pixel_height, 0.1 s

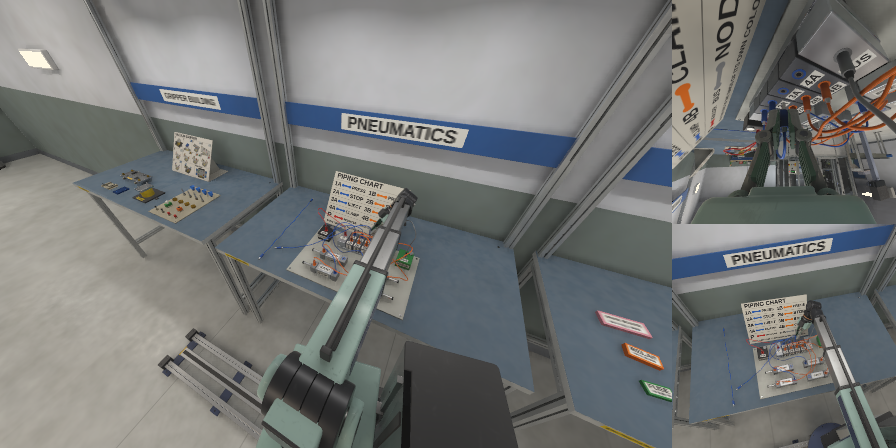R 182 741 817, -57 82 -5, 8 0 -100, 10. Base. Camera 852, 0 65 76, 100 0 0

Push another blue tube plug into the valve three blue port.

R372231103500500499490 B500500500
